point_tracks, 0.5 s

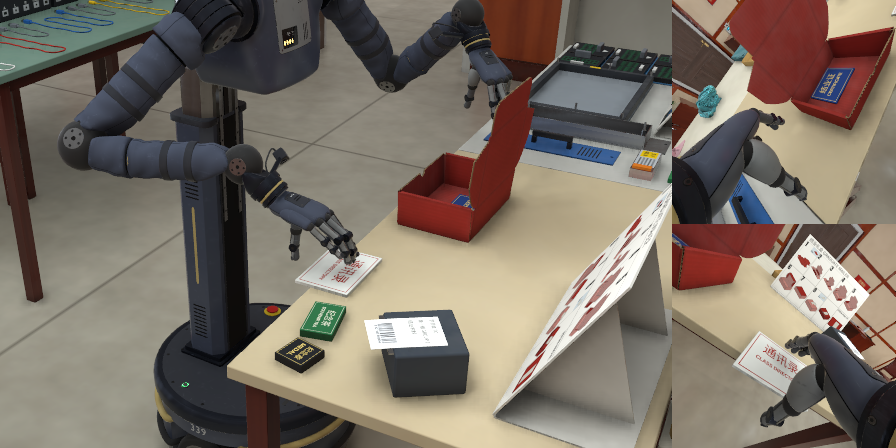R -23 56 1622, 24 90 37, 88 -4 -47, 96, tips 15 -14 122, 21 108 123, 4 108 124, -12 109 120, -28 106 101. L 331 -253 1977, -2 89 46, -49 -41 77, 96, tips 15 12 123, 24 -106 124, 6 -106 125, -10 -40 66, -21 -39 60. Base. Camera 1624, 1 -89 -46
0: (306.2, 194.2, 1.577)
1: (295.7, 254.3, 1.649)
2: (350.7, 252.5, 1.594)
3: (0.015, -0.014, 0.122)
4: (0.021, 0.108, 0.123)
5: (0.004, 0.108, 0.124)
6: (-0.012, 0.109, 0.120)
7: (-0.028, 0.106, 0.101)
10: (487.4, 58.6, 1.922)
11: (466.6, 102.8, 2.022)
12: (498.6, 118.8, 1.932)
13: (0.015, 0.012, 0.123)
14: (0.024, -0.106, 0.124)
15: (0.006, -0.106, 0.125)
16: (-0.010, -0.040, 0.066)
17: (-0.021, -0.039, 0.060)
base: (0.000, 0.000, 0.000)

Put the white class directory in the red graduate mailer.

0: (277.7, 198.3, 1.604)
1: (283.1, 262.4, 1.662)
2: (332.7, 246.5, 1.602)
7: (-0.028, 0.107, 0.101)
10: (487.6, 58.7, 1.922)
11: (466.9, 102.9, 2.022)
12: (498.9, 118.9, 1.932)
